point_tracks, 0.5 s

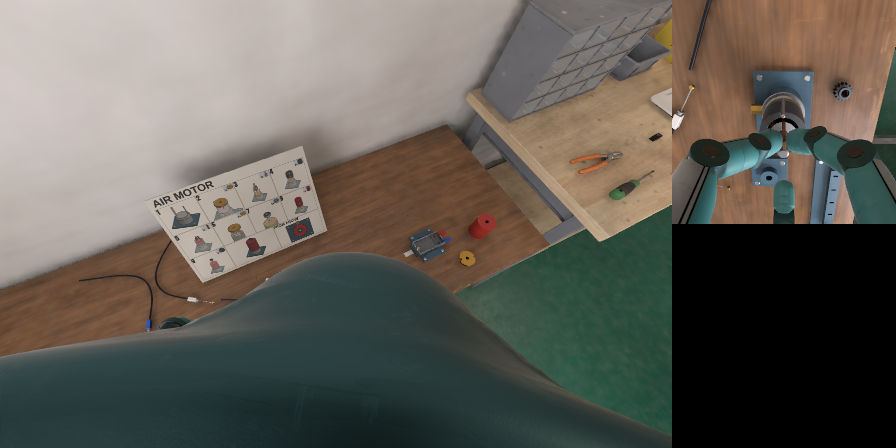R -326 290 674, 0 44 90, -9 89 -44, 28, tips 0 -10 152, 9 5 152, -40 23 152. Base. Camera 868, 0 -44 -90
0: (171.5, 341.9, 0.566)
1: (200.6, 334.4, 0.684)
2: (194.5, 356.3, 0.663)
3: (0.000, -0.010, 0.152)
4: (0.009, 0.005, 0.152)
5: (-0.040, 0.023, 0.152)
base: (0.000, 0.000, 0.000)

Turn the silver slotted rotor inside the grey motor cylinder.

0: (169.9, 343.1, 0.569)
1: (199.2, 335.4, 0.687)
2: (193.2, 357.2, 0.666)
5: (-0.040, 0.023, 0.153)
